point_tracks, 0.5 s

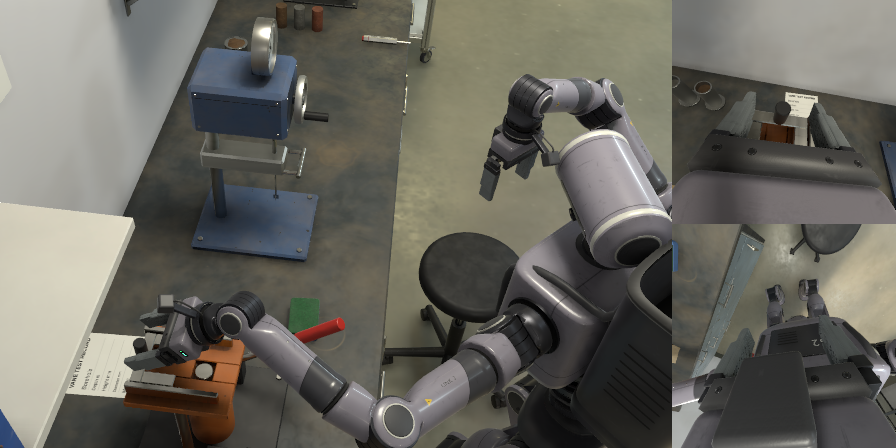R 333 -84 1402, -4 68 74, 78 -44 44, 94. L -327 199 1205, -85 27 44, 12 -73 67, 75. Camera 2219, 4 -68 -74
0: (518.1, 133.8, 1.314)
1: (484.0, 192.6, 1.377)
2: (523.3, 168.9, 1.428)
10: (196.2, 325.7, 1.152)
11: (150.0, 317.4, 1.237)
12: (133.1, 364.7, 1.173)

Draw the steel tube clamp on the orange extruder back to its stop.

0: (518.4, 133.7, 1.314)
1: (484.3, 192.5, 1.377)
2: (523.5, 168.9, 1.427)
10: (226.3, 311.4, 1.110)
11: (177.7, 299.4, 1.202)
12: (158.5, 357.1, 1.125)
